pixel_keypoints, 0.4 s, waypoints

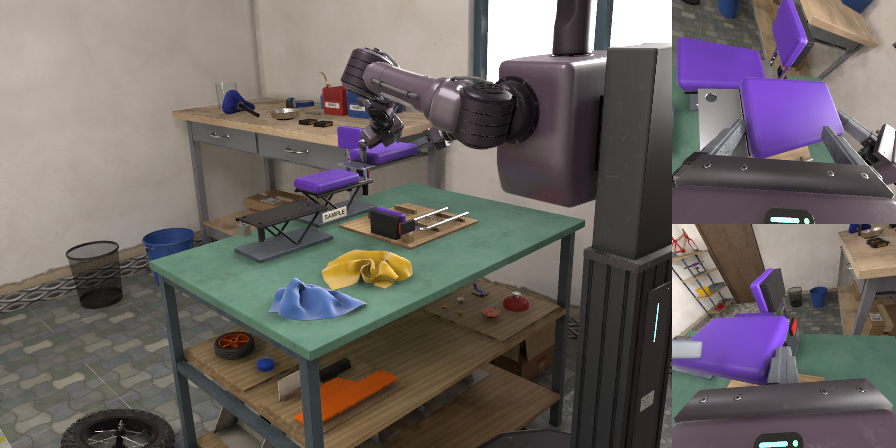R 241 -247 1982, -78 28 55, 53 -17 83, 0. L 132 -227 1872, 3 41 91, 84 -51 20, 110. Base. Camera 630, -5 -95 -32

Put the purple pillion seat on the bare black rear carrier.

R607359498572380498575380498 L544349500562367499526398500 B500500500
